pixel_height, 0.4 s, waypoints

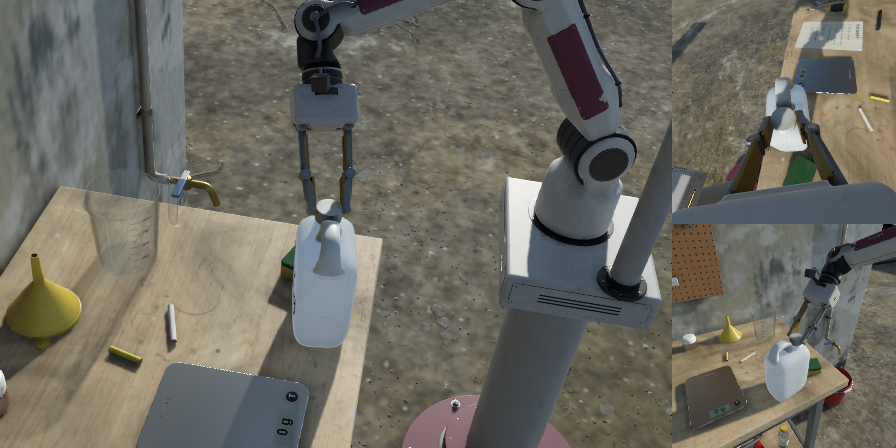R 64 819 1037, 11 70 -70, -99 0 -16, 39. Camera 1033, 6 64 77, 100 -9 0

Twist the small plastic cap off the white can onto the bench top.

R324206207500443500490
